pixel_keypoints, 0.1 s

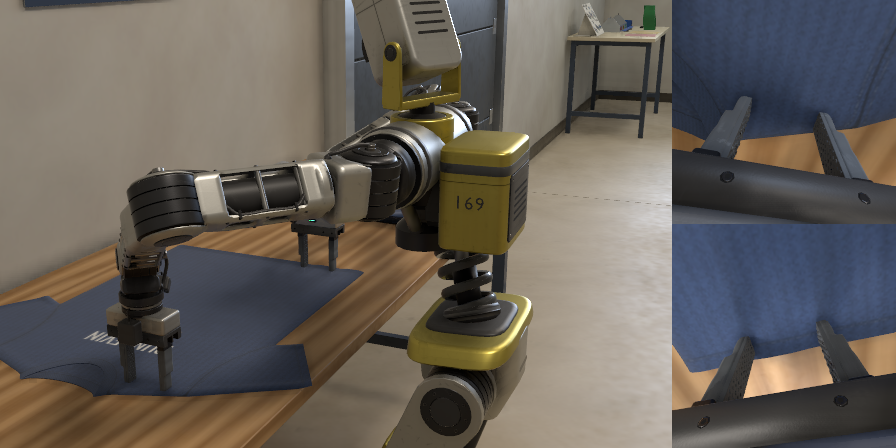R -40 88 1938, 1 96 28, -90 -11 41, 60. L -306 250 1397, 0 96 29, 91 12 -41, 60. Base. Camera 1457, -1 -96 -29

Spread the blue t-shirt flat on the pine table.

R481483500 L307627500 B500500500
